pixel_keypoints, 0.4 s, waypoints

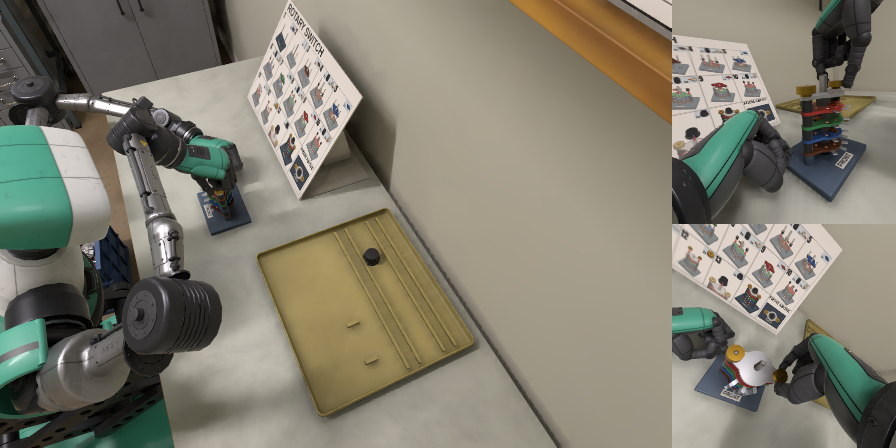R -246 -78 877, -3 58 82, 94 -26 21, 9, tips 11 30 125, 16 63 126, 7 45 74, -10 41 67, -21 41 60. L -257 -100 1019, 37 91 19, -88 27 38, 0, tips 21 -44 80, 18 -45 124, 6 -43 74, -10 -40 67, -22 -39 60. Base. Camera 806, 2 -58 -82

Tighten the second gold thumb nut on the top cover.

R369381500373446499391440501t501495500i501506500m500500499r500500499l500500500 L373367500t500500501i499498501r500500500l500500500 B500500500
